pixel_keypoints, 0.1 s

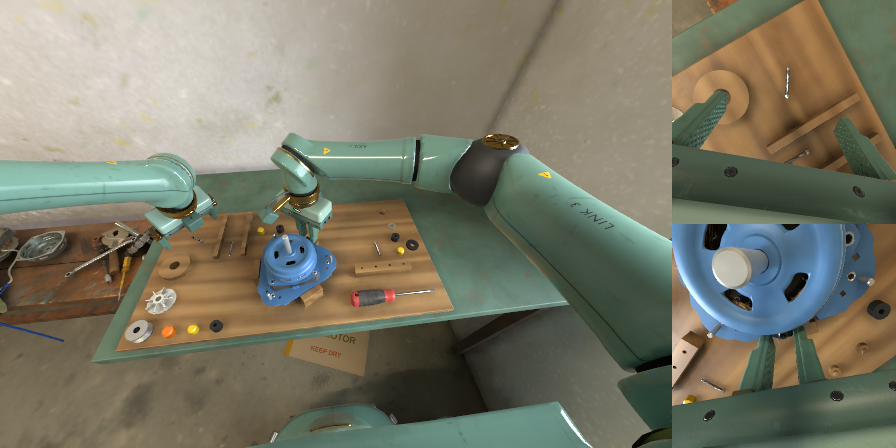R -68 27 548, 0 66 75, -86 -38 33, 20. L -358 12 554, -34 41 84, 59 -61 53, 110. Base. Camera 522, 0 -66 -75

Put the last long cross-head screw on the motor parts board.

R467460498475518505468512493 L337467408381483429324527433 B500500500
